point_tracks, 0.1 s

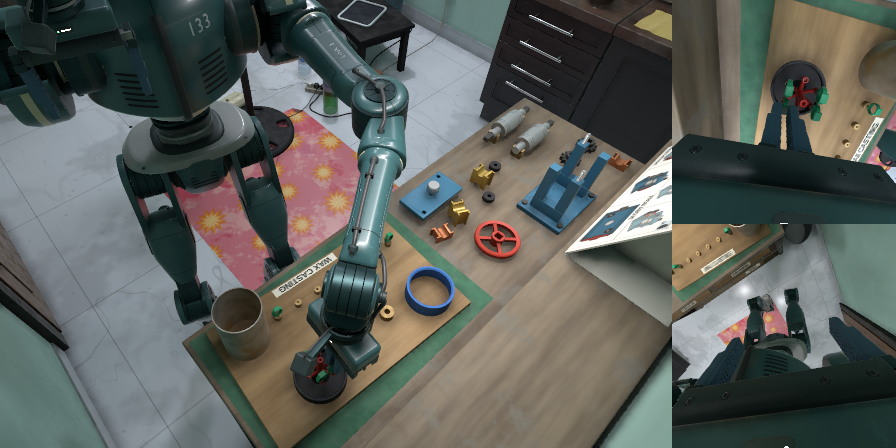R -319 -173 616, -1 60 80, -90 34 -26, 110. L 0 217 718, -9 65 75, -60 -64 48, 8. Base. Camera 808, 1 -60 -80
0: (55.5, 7.8, 0.520)
1: (147.2, 82.6, 0.633)
2: (46.9, 108.1, 0.598)
10: (343.1, 323.9, 0.628)
11: (330.0, 354.0, 0.725)
12: (340.7, 368.0, 0.711)
base: (0.000, 0.000, 0.000)

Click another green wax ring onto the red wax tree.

0: (55.5, 7.6, 0.520)
1: (147.2, 82.4, 0.633)
2: (46.9, 107.8, 0.598)
10: (343.4, 323.1, 0.625)
11: (330.2, 353.7, 0.722)
12: (340.6, 367.2, 0.709)
